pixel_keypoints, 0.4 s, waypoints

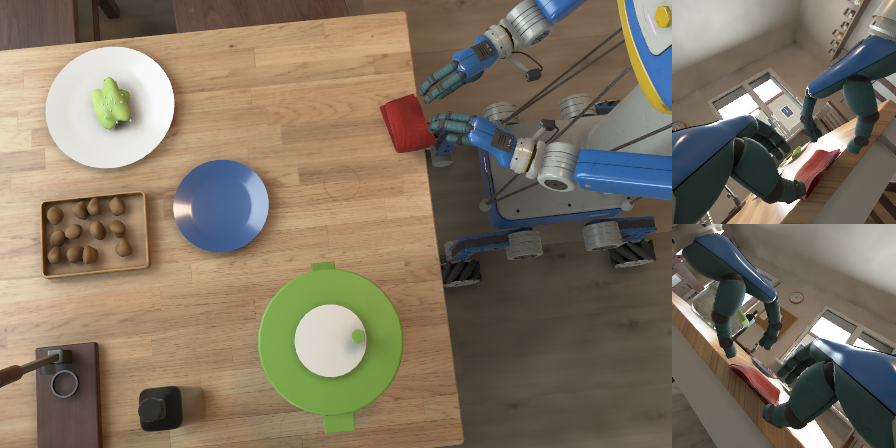R 192 -249 1460, -65 52 55, -54 18 -82, 44, tips 15 17 124, 21 76 126, 4 76 125. L 205 -175 1426, -73 -11 68, 61 36 71, 45, tips 15 -17 125, 21 -76 125, 4 -76 125. Base. Camera 2160, 0 -21 -98

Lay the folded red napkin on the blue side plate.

R646242505605301503593303507t501500501i500500500m500500500 L657353524609370519593356522t500500500i500500500m500500500 B500500500
